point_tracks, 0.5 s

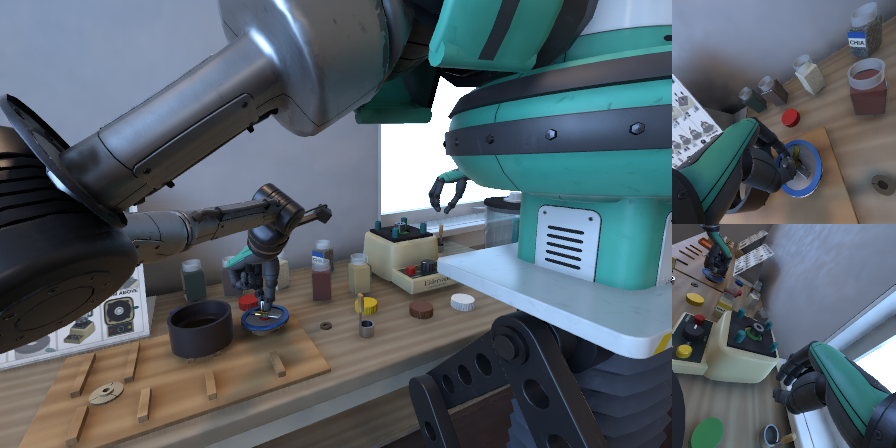R 311 -46 958, -23 94 25, -97 -24 0, 10, tips 15 35 124, 21 59 125, 4 60 125, -12 60 122, -27 62 109. L -138 147 626, 3 97 23, 65 16 -74, 3, tips 16 -32 124, 16 -57 126, 6 -44 66, -9 -40 58, -21 -40 53. Base. Camera 343, -3 -97 -24
0: (455.1, 166.7, 0.928)
1: (446.7, 208.3, 0.958)
2: (436.8, 205.9, 0.958)
3: (0.015, 0.035, 0.124)
4: (0.021, 0.059, 0.125)
5: (0.004, 0.060, 0.125)
6: (-0.012, 0.060, 0.122)
7: (-0.027, 0.062, 0.109)
10: (257.1, 239.5, 0.598)
11: (265.4, 302.0, 0.617)
12: (259.4, 298.0, 0.634)
13: (0.016, -0.032, 0.124)
14: (0.016, -0.057, 0.126)
15: (0.006, -0.044, 0.066)
16: (-0.009, -0.040, 0.058)
17: (-0.021, -0.040, 0.053)
base: (0.000, 0.000, 0.000)

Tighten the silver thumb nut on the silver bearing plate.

0: (455.0, 166.7, 0.928)
1: (446.6, 208.3, 0.958)
2: (436.7, 205.9, 0.958)
5: (0.004, 0.059, 0.125)
7: (-0.027, 0.061, 0.109)
10: (256.7, 240.1, 0.598)
11: (262.6, 302.8, 0.617)
12: (261.9, 298.2, 0.635)
13: (0.016, -0.047, 0.120)
14: (0.018, -0.043, 0.120)
15: (0.006, -0.044, 0.064)
16: (-0.010, -0.041, 0.057)
17: (-0.021, -0.041, 0.052)
